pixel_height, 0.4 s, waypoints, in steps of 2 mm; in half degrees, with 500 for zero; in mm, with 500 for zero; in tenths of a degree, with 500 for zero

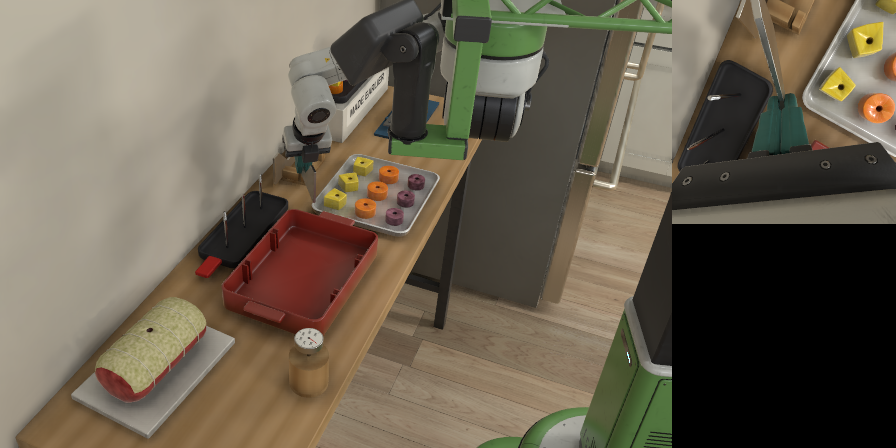R -56 887 1374, -12 91 39, 97 2 25, 5. Base. Camera 1903, 1 61 79, 100 -2 0

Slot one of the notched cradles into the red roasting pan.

R292202507499450496495 B500500500
